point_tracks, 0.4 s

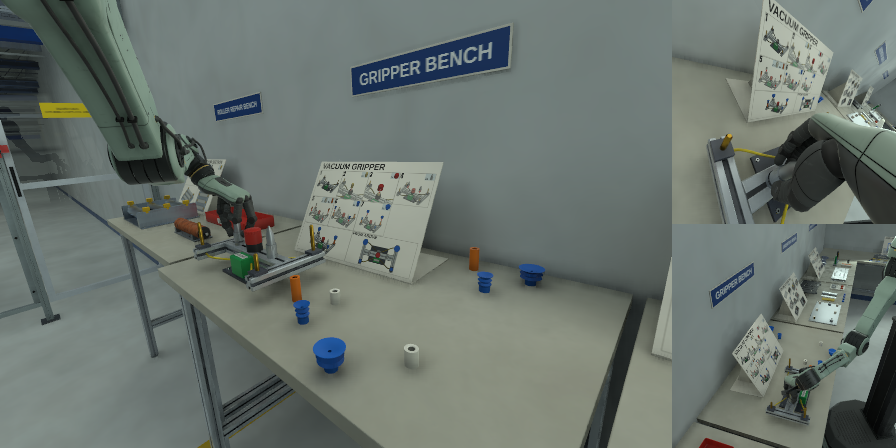R -277 18 934, 7 96 25, 98 -1 -20, 22, tips 17 33 148, 30 74 150, 8 75 150, -13 52 67. Base. Camera 1193, -7 -96 -26
0: (231.6, 187.5, 0.903)
1: (231.0, 229.4, 0.938)
2: (244.7, 229.2, 0.930)
3: (0.017, 0.033, 0.148)
4: (0.030, 0.074, 0.150)
5: (0.008, 0.075, 0.150)
6: (-0.013, 0.052, 0.067)
base: (0.000, 0.000, 0.000)

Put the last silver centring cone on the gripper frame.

0: (231.6, 187.3, 0.901)
1: (228.2, 230.5, 0.925)
2: (247.4, 227.7, 0.940)
3: (0.019, 0.029, 0.148)
4: (0.030, 0.081, 0.150)
5: (0.008, 0.081, 0.150)
6: (-0.013, 0.048, 0.075)
base: (0.000, 0.000, 0.001)
